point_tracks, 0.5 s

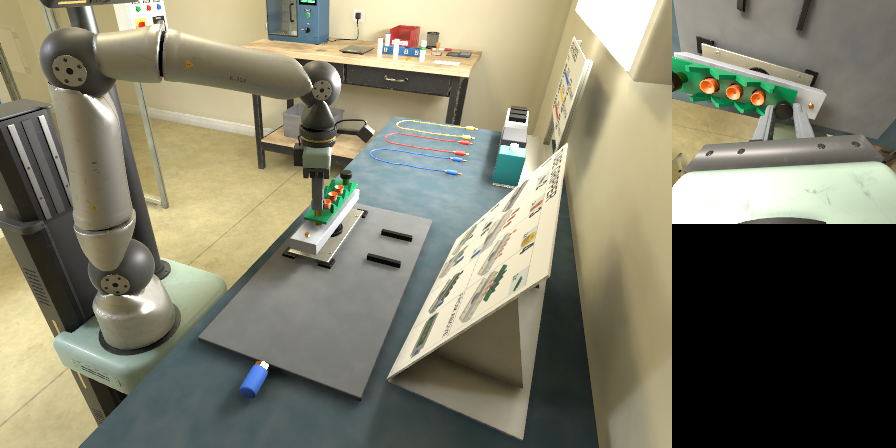R -36 -48 821, -3 84 54, -3 54 -84, 26. Camera 529, 2 -84 -54
0: (317.3, 141.5, 0.757)
1: (317.9, 193.3, 0.841)
2: (316.3, 204.5, 0.802)

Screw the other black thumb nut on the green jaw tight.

0: (317.2, 141.5, 0.757)
1: (324.2, 196.5, 0.830)
2: (310.0, 201.0, 0.813)
